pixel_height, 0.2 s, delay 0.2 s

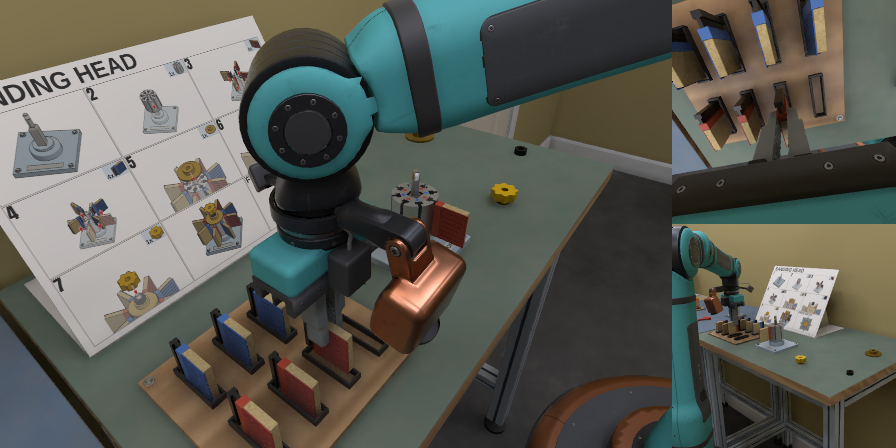R -25 338 297, 0 100 0, 65 0 76, 10. Camera 408, -3 59 81, 100 4 0

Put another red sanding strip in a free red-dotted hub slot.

R323297107500500500490
